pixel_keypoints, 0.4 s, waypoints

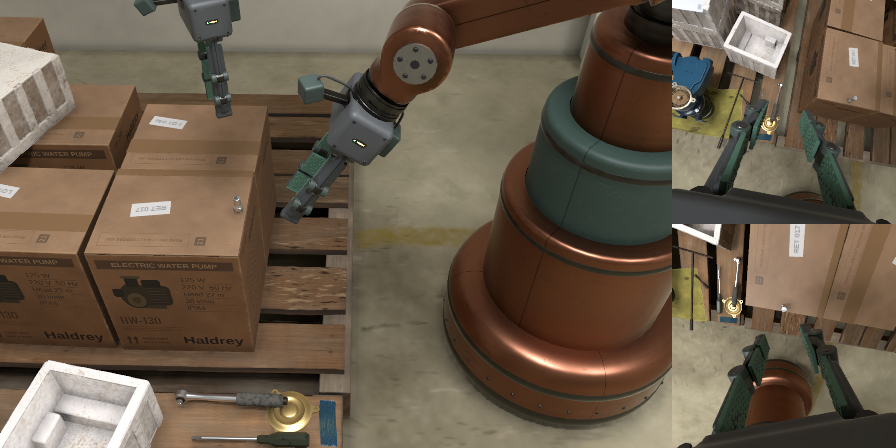R -193 -210 1062, 1 71 70, -39 -64 66, 46. L -50 -40 878, -53 57 63, 8 -70 71, 46. Camera 1172, -1 -71 -71

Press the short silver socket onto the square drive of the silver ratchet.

R381294572 L510367499465429499459478499
